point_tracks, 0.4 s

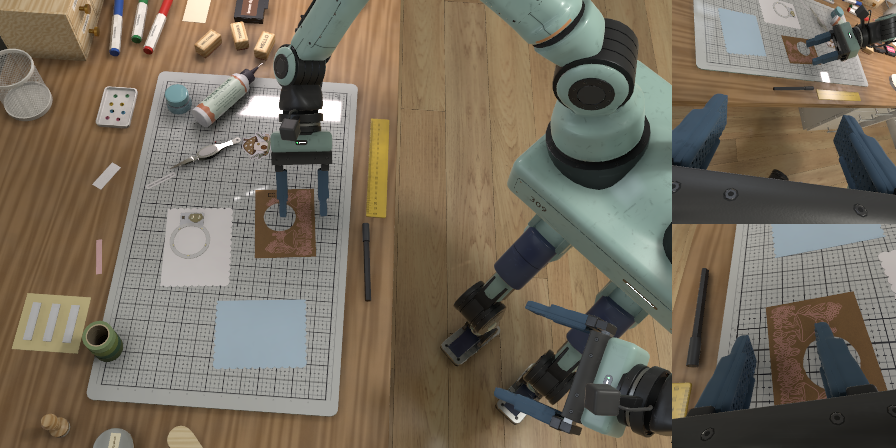R -53 -25 1107, 2 98 19, -100 3 -4, 53. L 215 147 784, -68 -20 71, 37 -93 9, 94. Camera 1771, 3 -45 -89
0: (300.3, 132.4, 1.084)
1: (324.9, 206.8, 1.109)
2: (279.6, 207.9, 1.106)
10: (626.5, 391.4, 0.699)
11: (540.6, 305.3, 0.789)
12: (506.4, 399.4, 0.779)

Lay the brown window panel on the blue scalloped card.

0: (300.2, 137.2, 1.091)
1: (325.1, 210.7, 1.116)
2: (280.1, 212.2, 1.113)
